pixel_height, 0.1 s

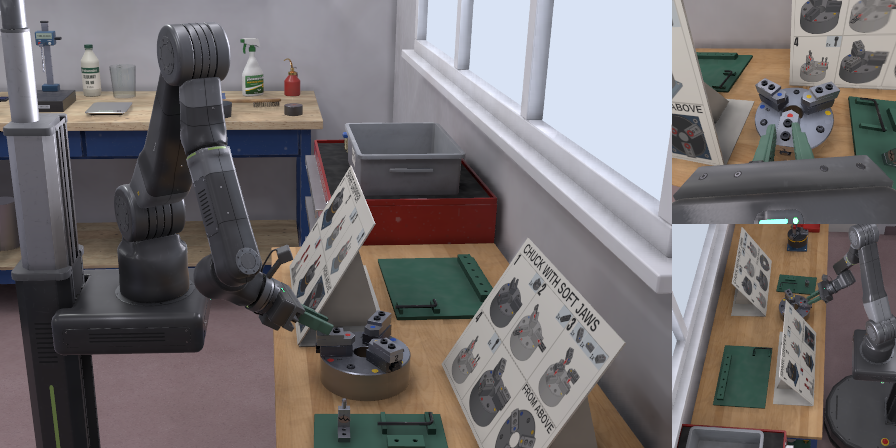R -16 689 1388, 80 55 26, 31 0 -95, 22. Base. Camera 805, 0 33 94, 100 -1 0

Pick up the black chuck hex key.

R321320123500500500500 B500500500
